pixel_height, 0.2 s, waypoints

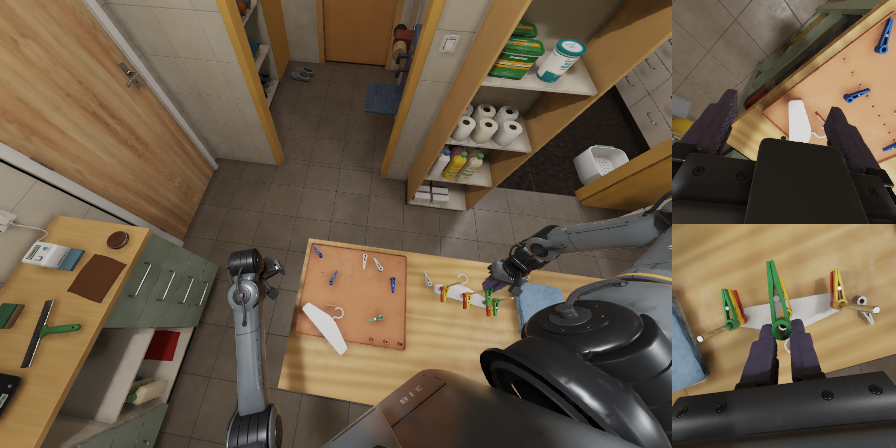R 561 841 127, -9 95 -29, -96 0 30, 18. L -232 776 144, 0 100 0, 86 0 51, 94. Base. Camera 1042, 0 91 41, 100 0 0

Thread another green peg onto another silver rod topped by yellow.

R486286186500500500491 B500500500
